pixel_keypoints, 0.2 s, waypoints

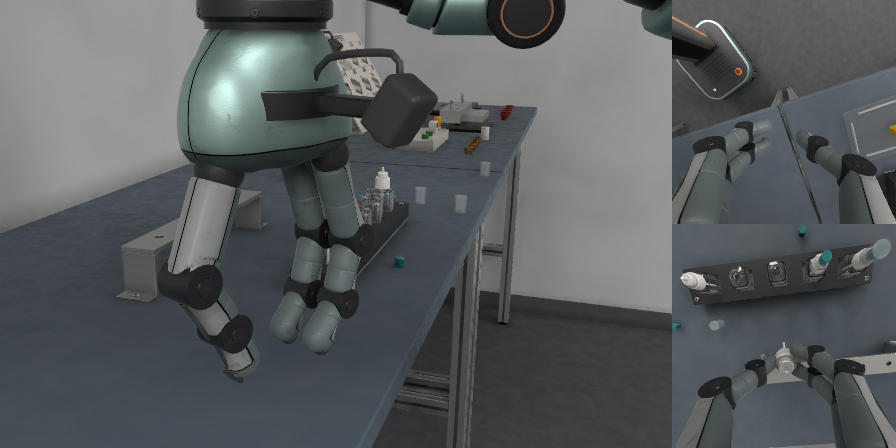R -70 -126 988, -1 96 29, -38 26 -89, 13, tips 0 -16 145, 12 14 146, -12 14 146. L -32 54 354, 0 96 28, -64 21 -74, 26, tips 0 22 146, 12 -21 146, -12 -21 147. Base. Camera 1164, 0 -96 -28

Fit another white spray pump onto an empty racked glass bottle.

R472230507472359502474363512t500512495i500489496m500491497 L431297500399685495470635504t500501500i500500500m500499500 B500500500
